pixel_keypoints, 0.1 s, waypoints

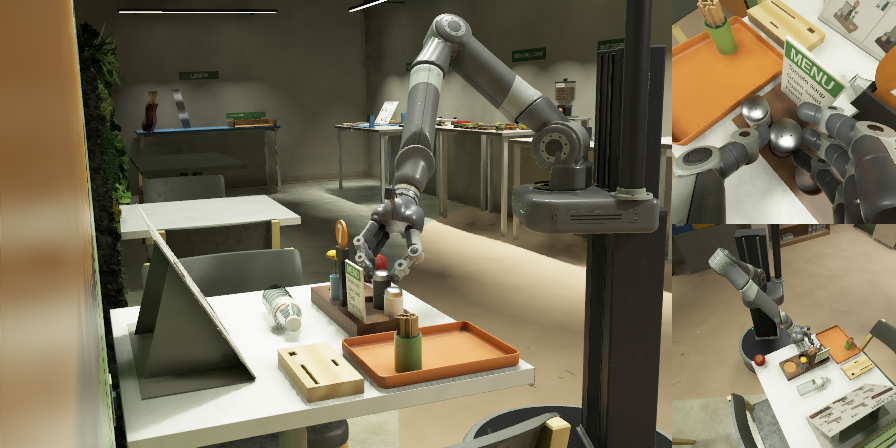R 100 99 1491, -28 84 -46, -90 -6 44, 33, tips 0 -28 176, 30 23 177, 0 29 178, -30 22 177. Base. Camera 1214, -3 -98 -18

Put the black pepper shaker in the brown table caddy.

R560505501555579504539577500t500503499i500500501m500495499r500501500 B499500500
